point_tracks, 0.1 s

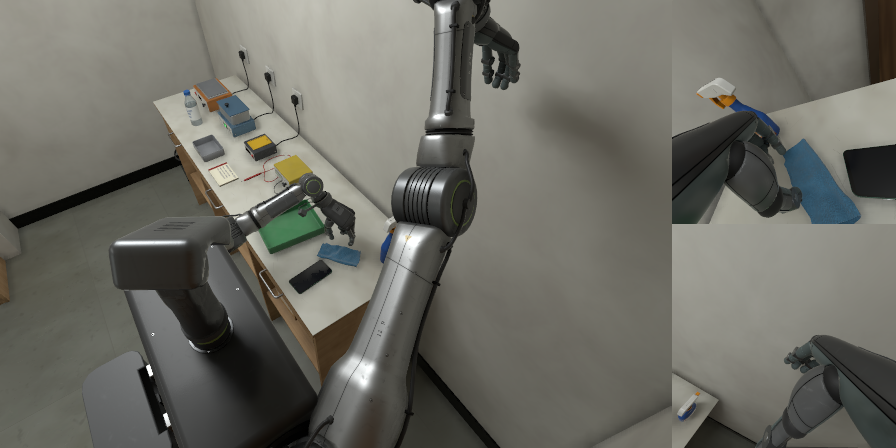R 271 -276 788, 3 67 74, 83 -43 36, 114, tips 18 -13 147, 25 124 148, 5 125 149, -15 125 145, -33 123 122. L 18 57 1432, 4 67 74, -91 -29 31, 36, tips 18 -19 148, 18 -93 150, 8 -52 89, -12 -48 78, -25 -46 71. Camera 2038, -3 -67 -74
0: (483.1, 25.6, 0.699)
1: (444.1, 97.8, 0.764)
2: (490.7, 77.5, 0.812)
3: (0.018, -0.013, 0.147)
4: (0.025, 0.124, 0.148)
5: (0.005, 0.125, 0.149)
6: (-0.015, 0.125, 0.145)
7: (-0.033, 0.123, 0.122)
10: (339.0, 216.3, 1.343)
11: (333.2, 236.2, 1.441)
12: (346.9, 240.7, 1.423)
13: (0.018, -0.019, 0.148)
14: (0.018, -0.093, 0.150)
15: (0.008, -0.052, 0.089)
16: (-0.012, -0.048, 0.078)
17: (-0.025, -0.046, 0.071)

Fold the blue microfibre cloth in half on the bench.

0: (483.0, 25.6, 0.699)
1: (444.1, 97.9, 0.764)
2: (490.7, 77.5, 0.812)
10: (339.4, 216.5, 1.347)
11: (333.3, 236.4, 1.444)
12: (347.2, 240.9, 1.428)
13: (0.018, -0.018, 0.148)
17: (-0.026, -0.046, 0.071)
